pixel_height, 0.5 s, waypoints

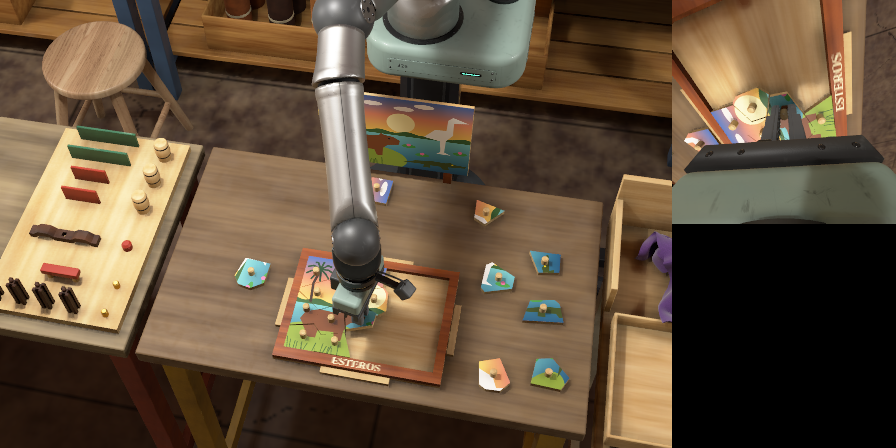R -29 1439 829, 0 100 0, -41 0 -91, 11. Base. Camera 1480, -4 81 58, 100 5 0

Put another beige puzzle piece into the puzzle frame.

R359316031500500500497 B500500500
